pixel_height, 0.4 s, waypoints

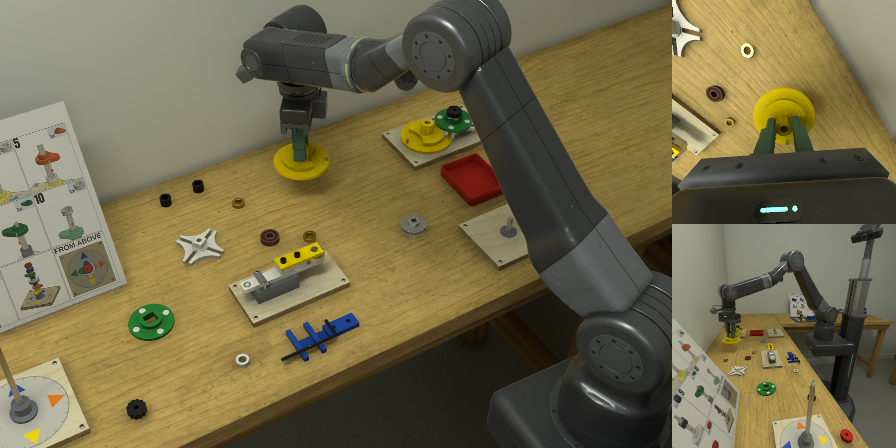R -63 969 1191, 0 100 0, 11 0 99, 22. Camera 1061, 0 69 72, 100 0 0

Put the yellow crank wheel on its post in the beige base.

R358142130500588500478
